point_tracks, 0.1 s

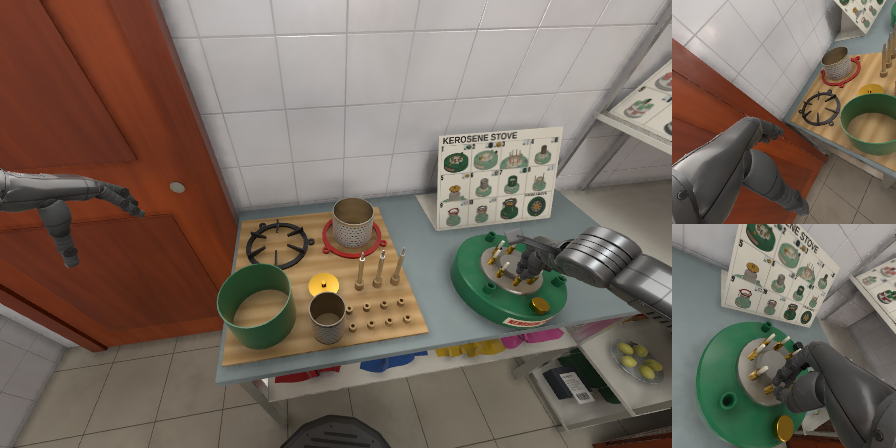R 435 111 598, 4 69 72, 48 -65 59, 0, tips 15 38 124, 24 50 125, 6 53 125, -9 41 60, -21 40 55. L -385 15 434, 0 70 71, -34 67 -66, 96, tips 15 12 123, 21 -106 124, 4 -106 125, -13 -107 122, -28 -104 102. Base. Head 5 45. Camera 632, 0 -71 -71
0: (553.7, 237.3, 0.511)
1: (523.7, 274.5, 0.592)
2: (524.1, 267.9, 0.604)
3: (0.015, 0.038, 0.124)
4: (0.024, 0.050, 0.125)
5: (0.006, 0.053, 0.125)
6: (-0.009, 0.041, 0.060)
7: (-0.021, 0.040, 0.055)
10: (48.9, 171.8, 0.349)
11: (70.1, 258.5, 0.396)
12: (134.7, 210.1, 0.472)
13: (0.015, 0.012, 0.123)
14: (0.021, -0.106, 0.124)
15: (0.004, -0.106, 0.125)
16: (-0.013, -0.107, 0.122)
17: (-0.028, -0.104, 0.102)
base: (0.000, 0.000, 0.000)
head: (0.087, 0.787)

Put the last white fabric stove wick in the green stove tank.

0: (553.8, 237.3, 0.511)
1: (523.7, 274.5, 0.592)
2: (524.1, 267.9, 0.604)
3: (0.015, 0.041, 0.123)
4: (0.023, 0.049, 0.125)
5: (0.006, 0.052, 0.124)
6: (-0.010, 0.041, 0.060)
10: (48.8, 171.8, 0.348)
11: (70.1, 258.5, 0.396)
12: (134.7, 210.1, 0.472)
